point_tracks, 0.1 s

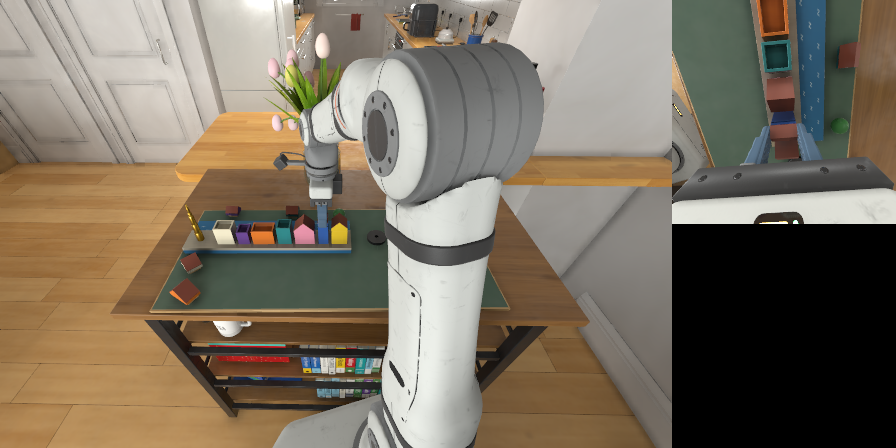R -32 -18 690, -1 75 67, 0 -67 75, 35. Base. Head -15 42. Camera 553, 0 -74 -67
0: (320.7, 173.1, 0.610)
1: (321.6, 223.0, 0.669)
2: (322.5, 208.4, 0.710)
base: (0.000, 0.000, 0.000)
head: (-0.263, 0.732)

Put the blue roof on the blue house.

0: (320.8, 175.0, 0.613)
1: (321.7, 223.2, 0.676)
2: (322.4, 211.1, 0.710)
